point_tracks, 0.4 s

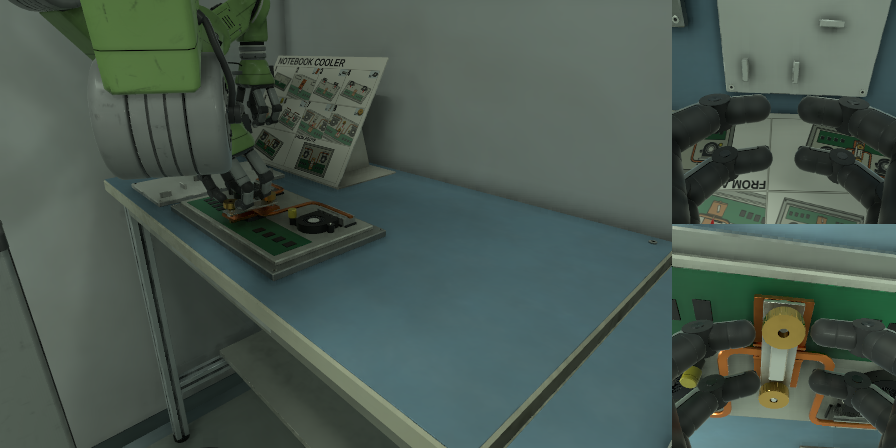R -159 -37 718, 14 86 49, -75 -23 62, 31, tips 19 -24 130, 18 24 130, -18 24 130, -18 -24 130. L -183 -231 1017, 1 92 39, -66 -28 69, 15, tips 18 15 130, 18 -16 131, -18 -15 130, -18 15 130. Base. Camera 283, -1 -92 -39
0: (220.5, 132.2, 0.659)
1: (249.8, 204.3, 0.702)
2: (230.9, 198.2, 0.734)
3: (0.019, -0.024, 0.130)
4: (0.018, 0.024, 0.130)
5: (-0.018, 0.024, 0.130)
6: (-0.018, -0.024, 0.130)
10: (253.4, 71.9, 0.970)
11: (253.8, 124.6, 1.029)
12: (261.8, 126.4, 1.004)
13: (0.018, 0.015, 0.130)
14: (0.018, -0.016, 0.131)
15: (-0.018, -0.015, 0.130)
16: (-0.018, 0.015, 0.130)
base: (0.000, 0.000, 0.000)

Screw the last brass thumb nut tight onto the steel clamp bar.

0: (215.7, 132.3, 0.660)
1: (246.2, 198.5, 0.726)
2: (215.4, 203.4, 0.718)
3: (0.019, -0.024, 0.131)
10: (253.4, 71.8, 0.970)
11: (253.8, 124.5, 1.029)
12: (261.8, 126.4, 1.004)
